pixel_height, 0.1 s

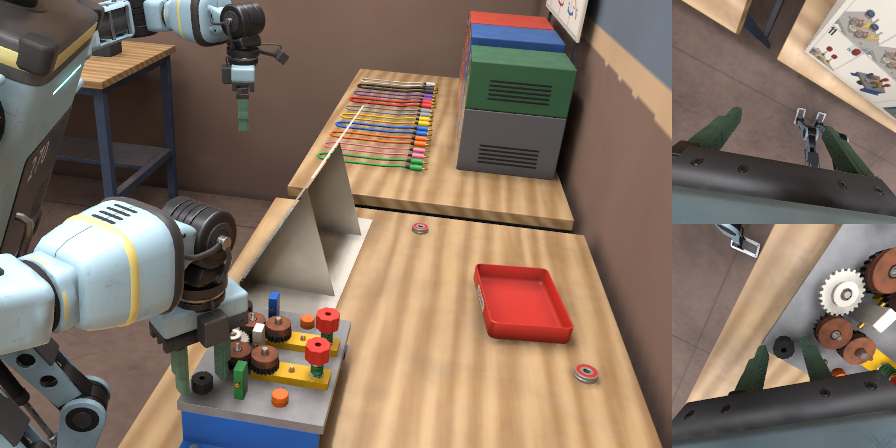R -141 559 664, 0 100 0, 79 0 61, 44. L -179 446 1393, 0 100 0, 12 0 -99, 110. Base. Camera 654, 2 45 89, 100 -6 0

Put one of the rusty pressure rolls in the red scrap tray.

R201370103500500500500 B500500500
